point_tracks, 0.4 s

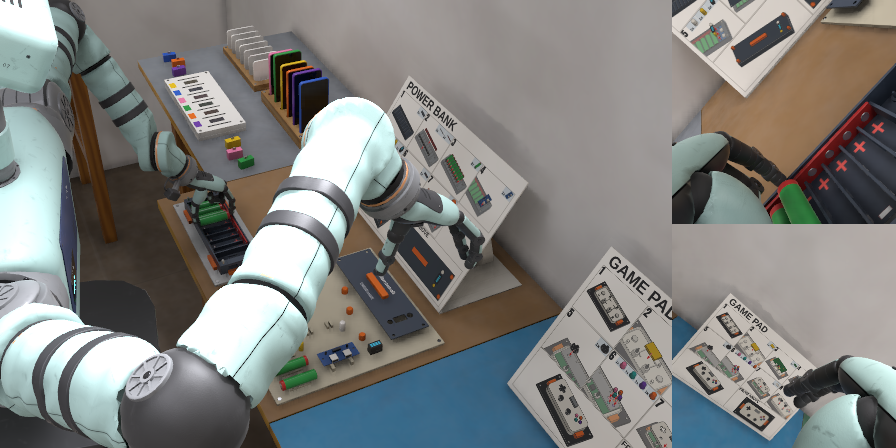R 97 41 862, -2 77 63, 97 -13 20, 81, tips 13 -10 103, 18 89 104, 3 89 105. L -254 -21 1643, -2 77 63, -90 26 -35, 44, tips 13 0 104, 13 -76 105, 5 -38 53. Base. Camera 1064, 2 -77 -63
0: (434.9, 171.4, 0.786)
1: (379.8, 267.1, 0.852)
2: (466.6, 253.9, 0.872)
3: (0.013, -0.010, 0.103)
4: (0.018, 0.089, 0.104)
5: (0.003, 0.089, 0.105)
10: (209.0, 165.8, 1.567)
11: (198.8, 216.8, 1.631)
12: (228.1, 208.9, 1.654)
13: (0.013, 0.000, 0.104)
14: (0.013, -0.076, 0.105)
15: (0.005, -0.038, 0.053)
base: (0.000, 0.000, 0.000)

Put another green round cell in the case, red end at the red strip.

0: (434.9, 171.5, 0.786)
1: (379.9, 267.2, 0.852)
2: (466.7, 254.0, 0.872)
10: (209.2, 165.6, 1.567)
11: (197.4, 217.0, 1.630)
12: (229.9, 208.3, 1.655)
13: (0.013, 0.004, 0.104)
14: (0.013, -0.083, 0.105)
15: (0.005, -0.037, 0.059)
